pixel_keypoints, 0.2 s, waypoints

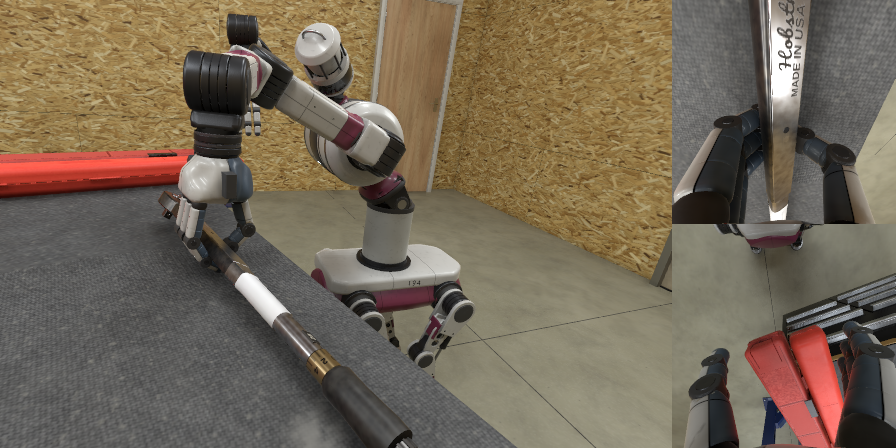R -246 -266 1030, -6 93 35, 32 35 -88, 126, tips 0 -75 145, 23 74 147, 0 74 147, -23 74 147. L -172 46 545, -12 94 32, 82 -9 57, 0, tips 0 8 141, 23 -6 143, 0 -6 143, -23 -5 143. Camera 447, 8 -94 -34

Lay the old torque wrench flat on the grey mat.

R408282501 L381417497388539499371542494t500480489i500509497m500509497r500508498
